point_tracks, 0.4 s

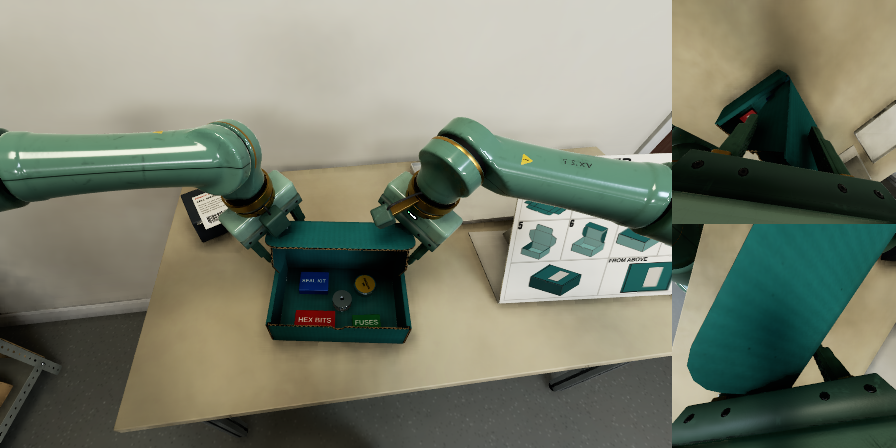R 104 29 538, -20 51 84, -68 -69 26, 70. L -90 26 541, 21 51 83, 70 -67 23, 70. Base. Head 0 50. Camera 609, 0 -64 -77
0: (425.1, 200.3, 0.438)
1: (413.9, 258.4, 0.527)
2: (376.2, 222.2, 0.550)
10: (253.6, 198.6, 0.441)
11: (302.1, 220.6, 0.551)
12: (263.8, 256.1, 0.530)
base: (0.000, 0.000, 0.000)
head: (0.001, 0.873)

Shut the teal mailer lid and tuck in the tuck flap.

0: (425.8, 208.3, 0.438)
1: (413.6, 263.4, 0.529)
2: (376.4, 226.8, 0.551)
10: (253.8, 206.5, 0.442)
11: (302.1, 226.0, 0.553)
12: (264.2, 261.4, 0.533)
